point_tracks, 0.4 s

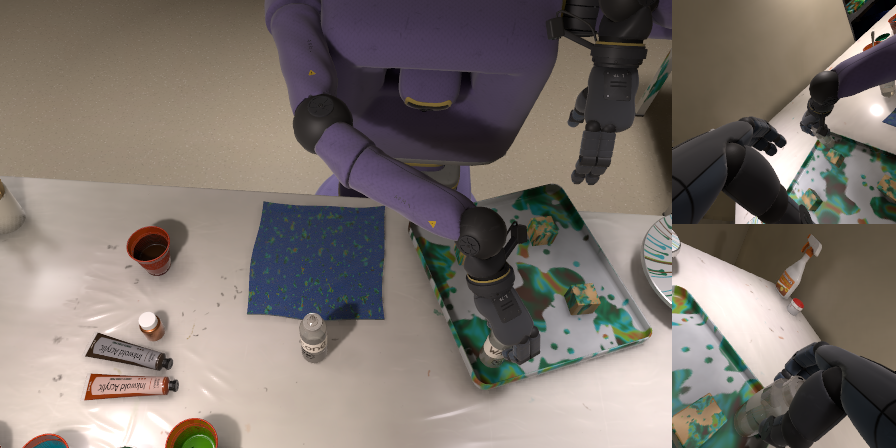R 258 174 909, 1 56 83, 49 72 -49, 35, tips 18 11 106, 26 61 107, 7 61 107. L 341 -108 833, 0 56 83, 7 -83 56, 83, tips 17 11 104, 26 -92 107, 7 -92 107. Camera 949, 0 -56 -83
0: (524.3, 302.1, 0.810)
1: (492.9, 322.7, 0.923)
2: (515.5, 352.1, 0.896)
3: (0.018, 0.011, 0.106)
4: (0.026, 0.061, 0.107)
5: (0.007, 0.061, 0.107)
10: (612.4, 80.4, 0.734)
11: (573.6, 118.7, 0.862)
12: (585.0, 174.2, 0.804)
13: (0.017, 0.011, 0.104)
14: (0.026, -0.092, 0.107)
15: (0.007, -0.092, 0.107)

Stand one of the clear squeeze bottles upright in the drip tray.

0: (524.2, 302.8, 0.812)
1: (495.8, 327.0, 0.922)
2: (512.3, 348.5, 0.902)
3: (0.019, 0.022, 0.105)
4: (0.026, 0.054, 0.105)
5: (0.007, 0.057, 0.106)
10: (612.4, 80.2, 0.734)
11: (573.7, 118.7, 0.862)
12: (585.1, 174.1, 0.804)
